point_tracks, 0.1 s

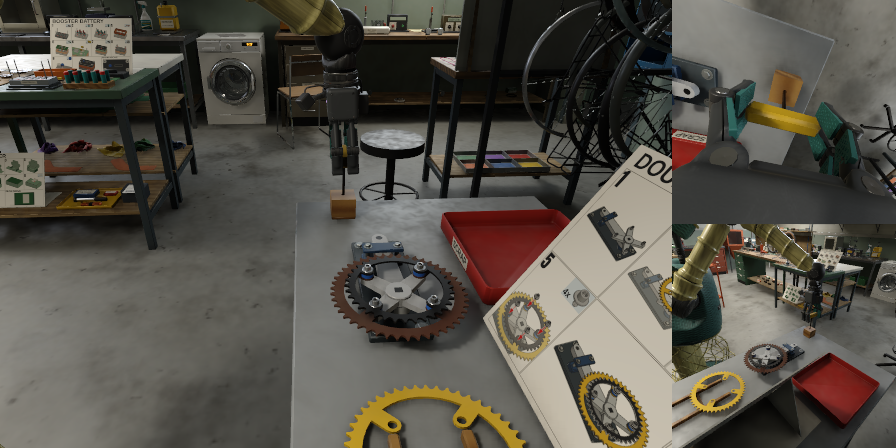R 16 -129 870, 4 87 49, -5 -49 87, 78. Base. Camera 1312, 0 -87 -48
0: (340.6, 98.2, 0.811)
1: (344.6, 168.1, 0.828)
2: (341.2, 150.2, 0.913)
base: (0.000, 0.000, 0.000)

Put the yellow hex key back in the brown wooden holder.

0: (340.2, 100.8, 0.813)
1: (344.1, 169.5, 0.833)
2: (341.2, 153.3, 0.911)
